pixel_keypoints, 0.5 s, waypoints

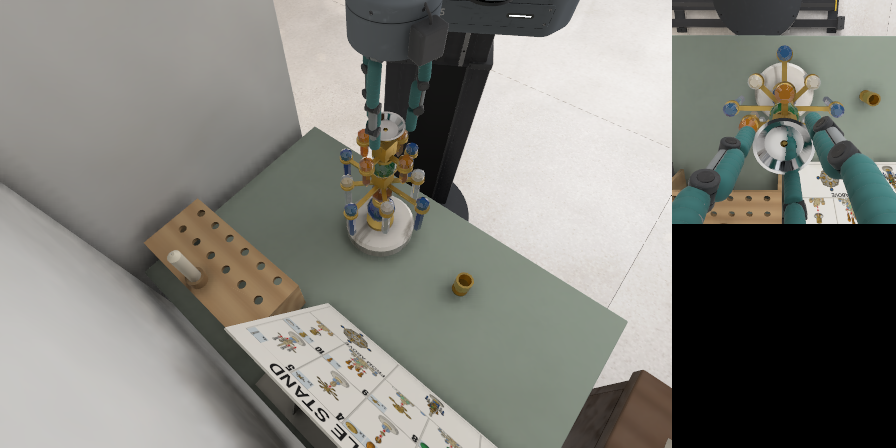R 72 -146 543, 7 50 86, 100 -5 -5, 56. Base. Camera 706, -7 -50 -86

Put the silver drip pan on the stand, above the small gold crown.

R553242509524354507573350507 B500500500
